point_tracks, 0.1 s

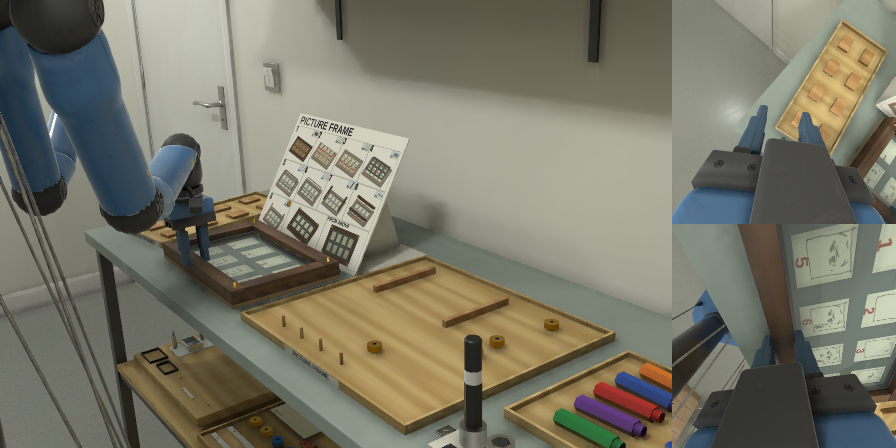R -293 68 1671, 8 95 29, 84 -22 49, 30. L -517 -159 1954, 29 61 74, 90 9 -43, 46. Base. Camera 1470, -5 -95 -31
0: (186.7, 200.4, 1.636)
1: (183.2, 258.8, 1.658)
2: (205.6, 252.9, 1.683)
10: (97.7, 123.2, 1.865)
11: (133.6, 158.4, 1.940)
12: (112.2, 156.8, 1.969)
base: (0.000, 0.000, 0.000)

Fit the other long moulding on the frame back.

0: (186.6, 200.5, 1.636)
1: (180.1, 259.7, 1.655)
2: (208.8, 252.2, 1.686)
10: (97.8, 123.2, 1.866)
11: (133.6, 158.5, 1.940)
12: (112.3, 156.8, 1.969)
